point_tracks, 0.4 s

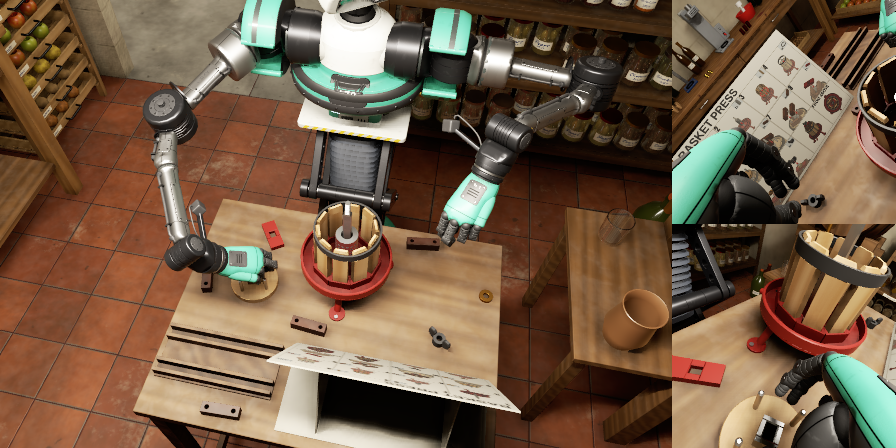R -193 96 1249, -3 31 95, 100 -6 5, 49, tips 15 15 124, 24 79 125, 6 79 125, -10 41 66, -22 39 60. L 226 16 1068, 0 60 80, 60 -64 48, 9, tips 15 -35 124, 24 -58 126, 7 -58 125, -10 -40 66, -21 -39 60. Base. Camera 1146, 0 -59 -81
0: (243.5, 251.0, 1.135)
1: (235.0, 265.9, 1.248)
2: (265.6, 264.0, 1.251)
3: (0.015, 0.015, 0.124)
4: (0.024, 0.079, 0.125)
5: (0.006, 0.079, 0.125)
6: (-0.010, 0.041, 0.066)
7: (-0.022, 0.039, 0.060)
10: (462.5, 192.0, 0.972)
11: (454.4, 226.8, 1.075)
12: (447.0, 236.2, 1.061)
13: (0.015, -0.035, 0.124)
14: (0.024, -0.058, 0.126)
15: (0.007, -0.058, 0.125)
16: (-0.010, -0.040, 0.066)
17: (-0.021, -0.039, 0.060)
base: (0.000, 0.000, 0.000)

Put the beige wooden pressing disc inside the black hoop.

0: (245.5, 258.3, 1.158)
1: (242.3, 272.0, 1.270)
2: (261.7, 270.7, 1.273)
3: (0.015, 0.028, 0.124)
4: (0.024, 0.065, 0.125)
5: (0.006, 0.066, 0.125)
6: (-0.010, 0.041, 0.065)
7: (-0.021, 0.039, 0.059)
10: (462.5, 192.0, 0.971)
11: (454.5, 226.7, 1.075)
12: (447.1, 236.1, 1.061)
13: (0.016, -0.034, 0.124)
16: (-0.010, -0.040, 0.065)
